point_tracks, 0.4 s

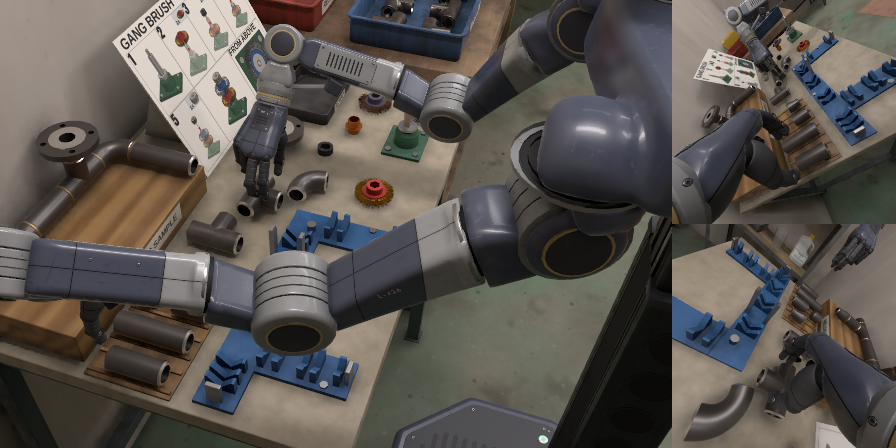R -119 -78 1258, -2 72 70, -38 64 -67, 53, tips 15 14 124, 24 82 125, 6 81 125, -10 40 66, -21 39 59. L -287 117 912, -2 72 70, -32 65 -69, 56, tips 15 -12 125, 23 -82 125, 6 -82 125, -10 -40 66, -22 -39 59. Base. Camera 880, 2 -72 -69
0: (265.2, 124.9, 1.175)
1: (277.4, 167.6, 1.282)
2: (259.3, 191.8, 1.234)
3: (0.015, 0.014, 0.124)
4: (0.024, 0.082, 0.125)
5: (0.006, 0.081, 0.125)
6: (-0.010, 0.040, 0.066)
7: (-0.021, 0.039, 0.059)
10: (94.3, 248.9, 0.828)
11: (98.1, 335.0, 0.886)
12: (129.2, 291.8, 0.938)
13: (0.015, -0.012, 0.125)
14: (0.023, -0.082, 0.125)
15: (0.006, -0.082, 0.125)
16: (-0.010, -0.040, 0.066)
17: (-0.022, -0.039, 0.059)
base: (0.000, 0.000, 0.000)

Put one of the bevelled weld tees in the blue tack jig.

0: (266.0, 136.1, 1.191)
1: (278.1, 177.2, 1.299)
2: (260.2, 201.8, 1.250)
3: (0.015, 0.013, 0.124)
10: (94.3, 249.0, 0.828)
11: (98.1, 335.1, 0.886)
12: (129.2, 291.8, 0.938)
13: (0.015, -0.011, 0.125)
15: (0.006, -0.083, 0.126)
17: (-0.021, -0.039, 0.059)
